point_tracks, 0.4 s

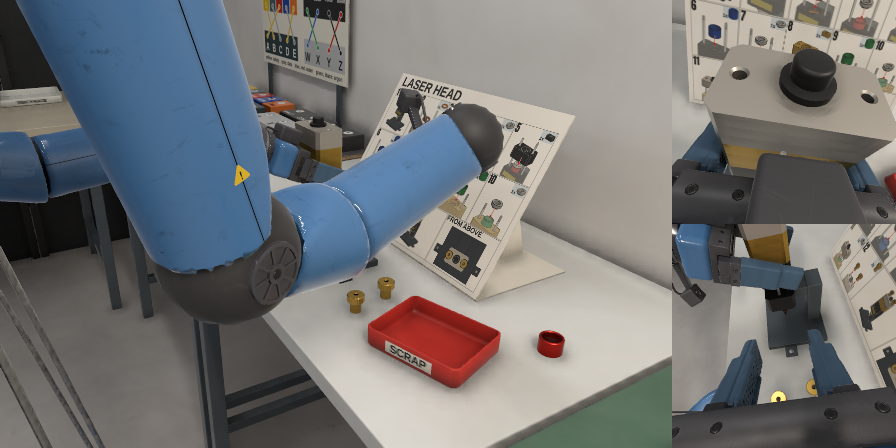R 47 -36 799, -40 23 88, 87 -20 45, 48. L -10 -85 931, 79 20 58, 49 35 -80, 84. Base. Camera 453, 0 -91 -40
0: (414.0, 170.2, 0.693)
1: (347.9, 201.7, 0.784)
2: (388.9, 193.1, 0.814)
10: (265.0, 150.6, 0.862)
11: (345.1, 179.9, 0.890)
12: (314.0, 161.9, 0.973)
base: (0.000, 0.000, 0.000)

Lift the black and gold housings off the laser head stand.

0: (413.3, 169.8, 0.691)
1: (347.1, 201.4, 0.782)
2: (388.3, 192.8, 0.812)
10: (261.8, 102.6, 0.832)
11: (343.4, 133.4, 0.863)
12: (314.1, 120.0, 0.939)
